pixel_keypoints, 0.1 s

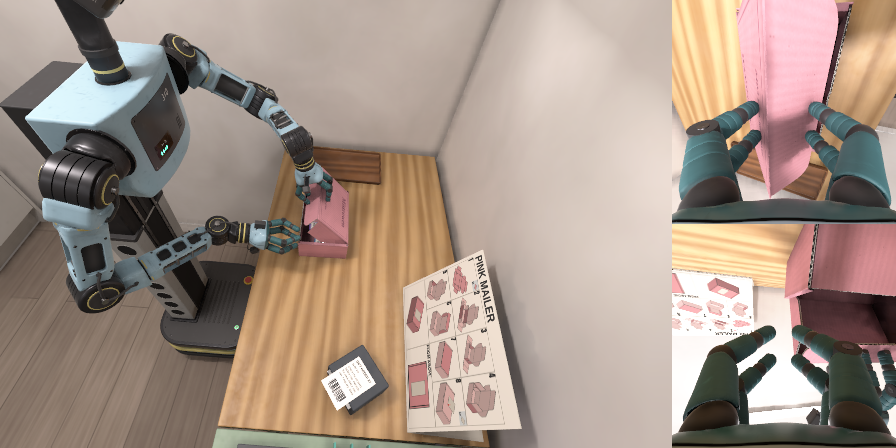R -126 40 981, 96 10 28, -12 -75 66, 16, tips 18 -16 130, 19 16 131, -19 16 130, -19 -17 132. L -60 -92 1046, 22 59 78, -98 13 17, 50, tips 18 33 131, 19 -34 131, -19 -34 131, -19 33 131. Base. Camera 950, 6 -61 -79

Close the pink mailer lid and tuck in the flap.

R418514498458528494458511501t500499500i500501500m500501501r500500500 L464427525469468523488461517i500500500m500502500r500500500 B500500500
